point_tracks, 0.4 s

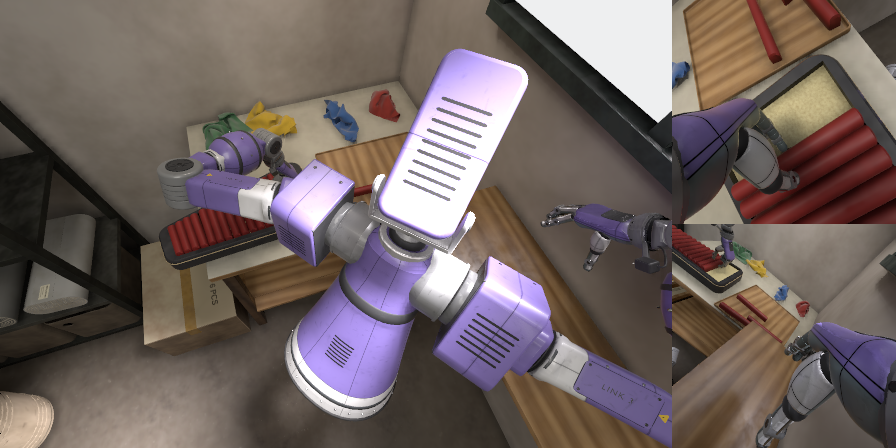R 498 41 713, -1 51 86, -43 -78 46, 96, tips 15 -12 123, 21 106 124, 4 106 125, -13 107 122. L -193 -109 1135, -42 63 65, -79 10 -61, 18, tips 15 -24 125, 15 -70 125, 6 -43 73, -10 -40 66. Base. Camera 1006, 0 -51 -86
0: (606.0, 212.2, 0.609)
1: (587.4, 264.7, 0.686)
2: (546.9, 221.3, 0.739)
3: (0.015, -0.012, 0.123)
4: (0.021, 0.106, 0.124)
5: (0.004, 0.106, 0.125)
6: (-0.013, 0.107, 0.122)
10: (290.4, 165.0, 1.058)
11: (273.7, 191.4, 1.124)
12: (283.6, 191.0, 1.147)
13: (0.015, -0.024, 0.125)
14: (0.015, -0.070, 0.125)
15: (0.006, -0.043, 0.073)
16: (-0.010, -0.040, 0.066)
base: (0.000, 0.000, 0.000)

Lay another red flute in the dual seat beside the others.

0: (606.0, 212.1, 0.609)
1: (587.4, 264.6, 0.686)
2: (546.9, 221.2, 0.739)
10: (291.3, 161.7, 1.047)
11: (273.6, 188.6, 1.111)
12: (285.1, 188.1, 1.138)
13: (0.015, -0.020, 0.125)
14: (0.015, -0.074, 0.125)
15: (0.006, -0.043, 0.074)
16: (-0.010, -0.040, 0.065)
